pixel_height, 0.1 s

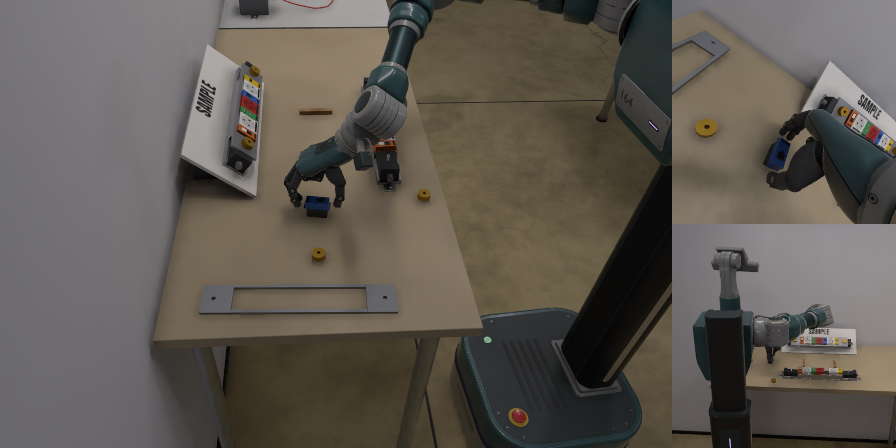R -24 706 778, 0 100 0, -99 0 10, 61, tips 15 9 125, 24 85 125, 6 84 126, -10 41 66, -22 39 60. Base. Camera 744, 1 70 71, 100 -2 0

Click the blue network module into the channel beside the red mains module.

R316199039500500500497t500502500i500497500m500497500r500500500l500500500 B500500500
